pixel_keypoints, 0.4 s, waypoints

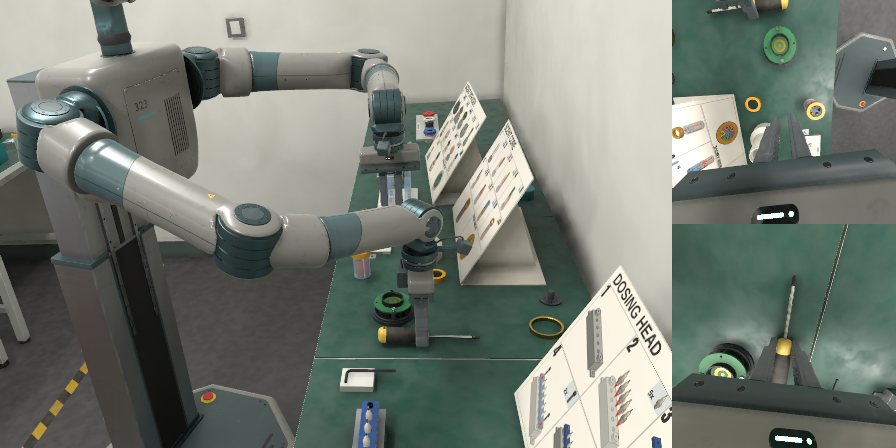R 174 226 1255, 8 90 43, -9 44 -89, 26. L 130 -17 1419, 9 90 44, -100 6 7, 16. Base. Camera 780, -9 -90 -44

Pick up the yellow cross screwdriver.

R582575492584643489585658496 L553415500547488500563487500 B500501500
